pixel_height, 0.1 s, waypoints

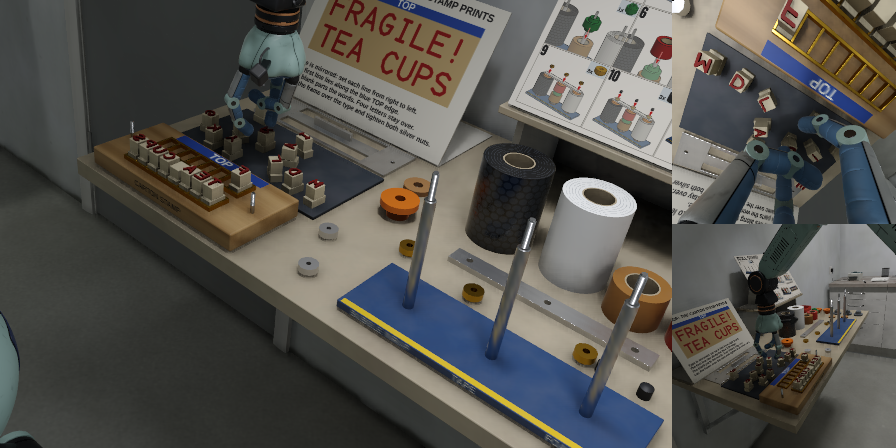R -45 514 1004, -3 100 0, -78 -2 62, 39, tips 0 28 102, 23 14 146, -23 13 147. Base. Camera 589, 6 56 83, 99 -11 0

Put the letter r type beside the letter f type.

R271119060501499498501i500500500m500500499 B499500500
